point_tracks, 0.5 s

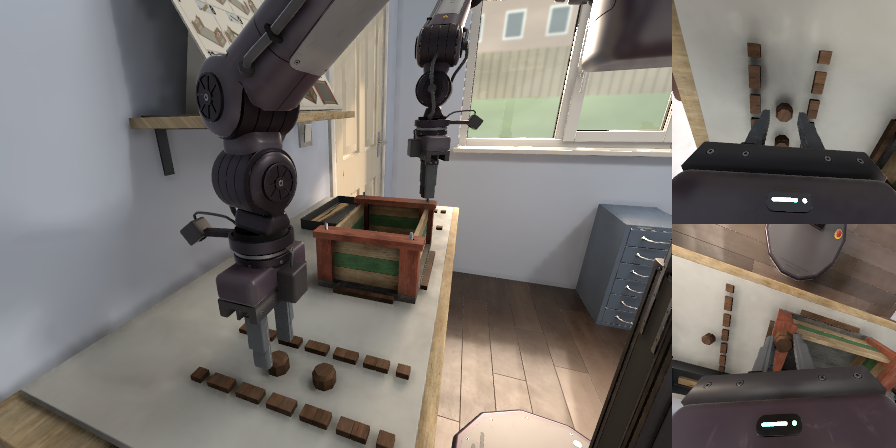R 203 -74 696, 3 94 34, 1 34 -94, 26. L -77 149 390, 3 94 34, 37 -32 87, 40. Camera 323, -3 -94 -34
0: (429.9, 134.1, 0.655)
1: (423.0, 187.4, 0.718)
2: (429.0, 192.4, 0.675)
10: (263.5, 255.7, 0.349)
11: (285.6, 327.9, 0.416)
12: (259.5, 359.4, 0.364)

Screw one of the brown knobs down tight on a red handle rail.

0: (430.9, 135.3, 0.657)
1: (425.4, 189.7, 0.708)
2: (428.0, 191.9, 0.689)
10: (263.6, 255.5, 0.350)
11: (285.5, 327.8, 0.416)
12: (259.5, 359.2, 0.364)
